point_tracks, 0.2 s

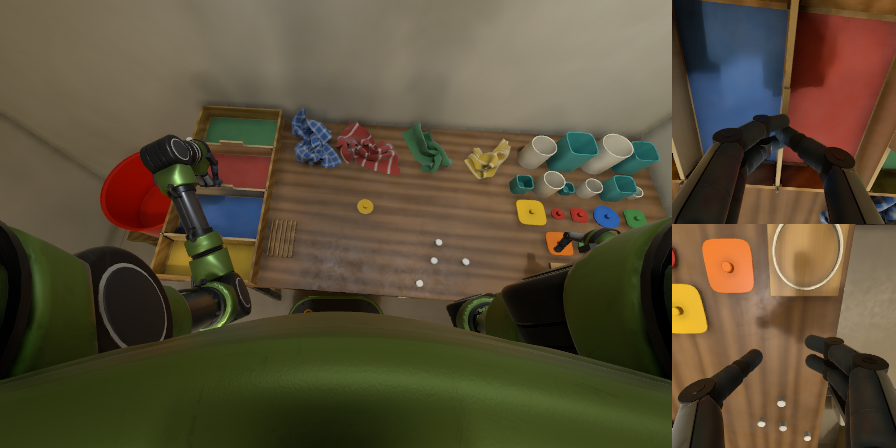R 609 97 723, 0 36 93, 2 93 -36, 45, tips 0 -32 146, 12 30 147, -12 30 147. L -371 -136 834, 0 36 93, 7 -93 36, 0, tips 0 0 142, 12 -3 144, -12 -2 145. Base. Head 0 69. Camera 836, 0 -36 -93
0: (604.4, 246.7, 0.611)
1: (558.8, 247.5, 0.735)
2: (566.5, 271.2, 0.712)
3: (0.000, -0.032, 0.146)
4: (0.012, 0.030, 0.147)
5: (-0.012, 0.030, 0.147)
10: (196.3, 155.8, 0.722)
11: (215.6, 176.1, 0.837)
12: (214.1, 181.7, 0.830)
13: (0.000, 0.000, 0.142)
14: (0.012, -0.003, 0.144)
15: (-0.012, -0.002, 0.145)
base: (0.000, 0.000, 0.000)
head: (0.000, 1.200)

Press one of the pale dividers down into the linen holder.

0: (604.4, 246.8, 0.611)
1: (558.8, 247.4, 0.735)
2: (566.6, 271.3, 0.712)
10: (196.7, 156.4, 0.725)
11: (215.9, 176.6, 0.841)
12: (214.4, 182.2, 0.833)
13: (0.000, -0.018, 0.130)
14: (0.012, 0.012, 0.137)
15: (-0.012, 0.015, 0.136)
head: (0.000, 1.199)
